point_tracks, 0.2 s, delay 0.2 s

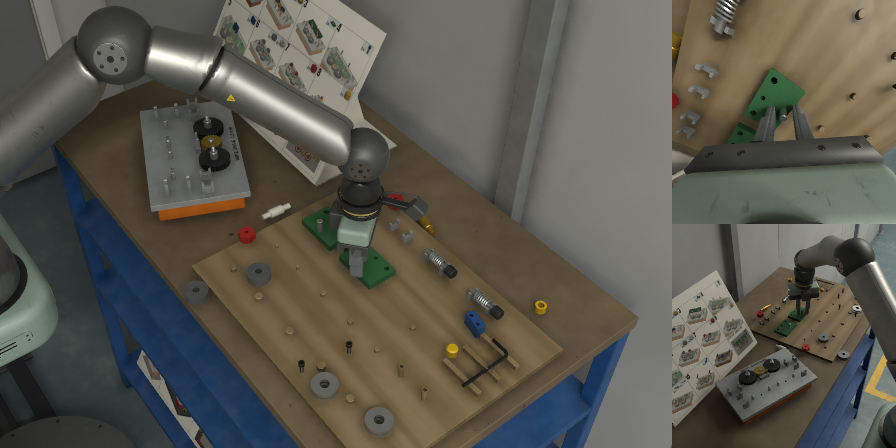R 36 61 1359, 0 71 70, -23 69 -69, 24. Base. Camera 1040, 0 -71 -71
0: (359.5, 206.6, 1.274)
1: (360.5, 251.0, 1.374)
2: (354.7, 270.8, 1.344)
base: (0.000, 0.000, 0.000)

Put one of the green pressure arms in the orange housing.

0: (359.4, 206.6, 1.274)
1: (358.9, 256.3, 1.366)
2: (356.4, 265.4, 1.352)
